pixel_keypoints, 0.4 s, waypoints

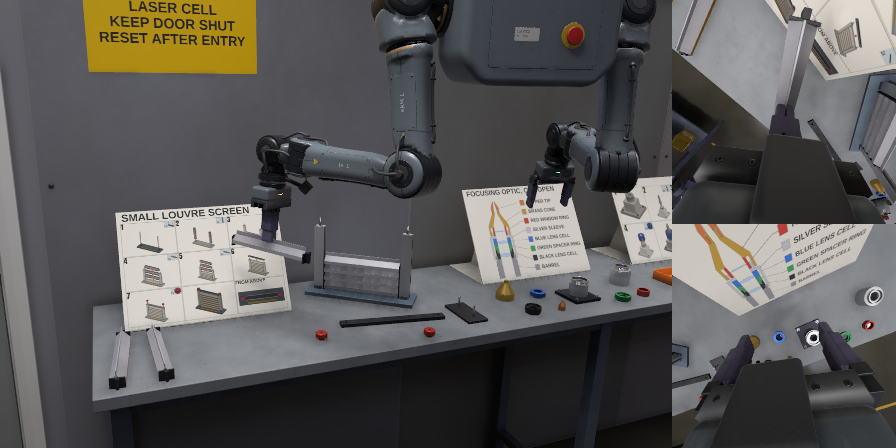R 612 -64 1728, -2 85 52, 99 -5 12, 94. L -162 30 1437, -9 98 19, 54 -12 83, 1. Base. Camera 643, 2 -97 -26

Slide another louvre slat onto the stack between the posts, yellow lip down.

R717410500 L482412556478480555476482559 B500500500
